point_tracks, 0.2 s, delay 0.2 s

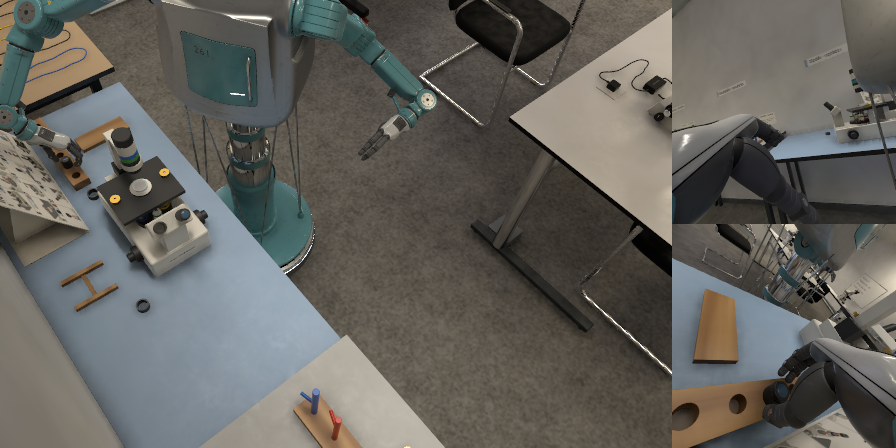R -809 -194 1760, -6 54 84, 100 8 2, 46, tips 15 17 124, 22 77 125, 4 78 126. L 89 -222 1727, -72 58 38, 19 -37 91, 96, tips 15 12 123, 21 -106 124, 4 -106 125. Base. Camera 1471, 6 -54 -84
0: (51.3, 131.3, 1.660)
1: (54.2, 157.4, 1.760)
2: (76.2, 159.2, 1.761)
3: (0.015, 0.017, 0.124)
4: (0.022, 0.077, 0.125)
5: (0.004, 0.078, 0.126)
10: (396.2, 121.5, 1.682)
11: (367.8, 142.9, 1.780)
12: (362.2, 152.7, 1.674)
13: (0.015, 0.012, 0.123)
14: (0.021, -0.106, 0.124)
15: (0.004, -0.106, 0.125)
base: (0.000, 0.000, 0.000)

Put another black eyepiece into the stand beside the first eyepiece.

0: (51.6, 132.1, 1.662)
1: (54.6, 158.1, 1.762)
2: (76.2, 159.9, 1.763)
3: (0.015, 0.019, 0.124)
4: (0.022, 0.075, 0.125)
5: (0.004, 0.075, 0.126)
10: (396.2, 121.4, 1.682)
11: (367.9, 142.9, 1.780)
12: (362.3, 152.7, 1.674)
